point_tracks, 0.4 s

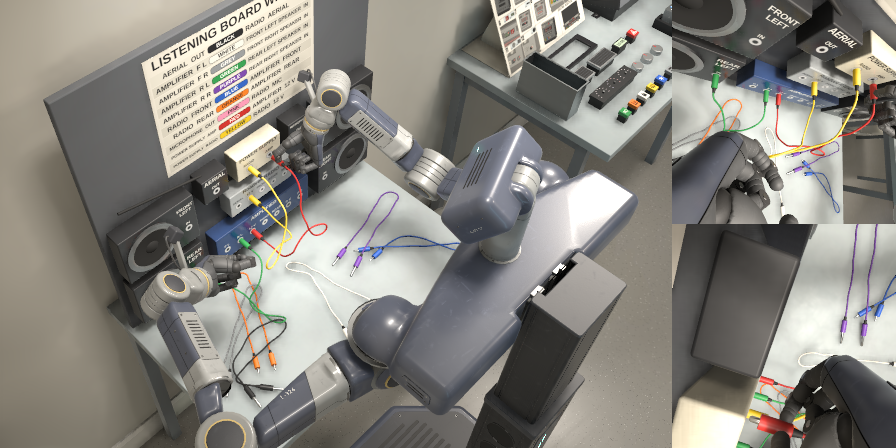R -131 -131 1693, -80 58 16, 41 34 85, 2, tips 18 34 107, 19 56 108, 7 46 63, -10 43 56, -22 42 51. L -166 69 1497, 88 -18 43, 45 5 -89, 12, tips 18 -28 107, 17 -67 108, 6 -43 74, -10 -40 66, -22 -39 59. Base. Camera 1571, 2 -62 -79
0: (319.4, 133.0, 1.674)
1: (274.5, 162.8, 1.684)
2: (279.1, 166.7, 1.702)
3: (0.018, 0.034, 0.107)
4: (0.019, 0.056, 0.108)
5: (0.007, 0.046, 0.063)
6: (-0.010, 0.043, 0.056)
7: (-0.022, 0.042, 0.051)
10: (193.1, 270.0, 1.445)
11: (254.2, 258.5, 1.483)
12: (248.5, 257.0, 1.511)
13: (0.018, -0.028, 0.107)
14: (0.017, -0.067, 0.108)
15: (0.006, -0.043, 0.074)
16: (-0.010, -0.040, 0.066)
17: (-0.022, -0.039, 0.059)
base: (0.000, 0.000, 0.000)

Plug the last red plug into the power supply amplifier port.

0: (315.4, 129.2, 1.677)
1: (270.6, 159.0, 1.687)
2: (275.0, 162.7, 1.705)
3: (0.020, 0.045, 0.101)
4: (0.021, 0.047, 0.103)
6: (-0.010, 0.042, 0.056)
7: (-0.021, 0.042, 0.051)
10: (193.1, 270.1, 1.445)
11: (254.3, 258.5, 1.482)
12: (248.6, 257.1, 1.511)
13: (0.018, -0.027, 0.107)
14: (0.017, -0.066, 0.107)
15: (0.006, -0.043, 0.075)
17: (-0.021, -0.039, 0.059)
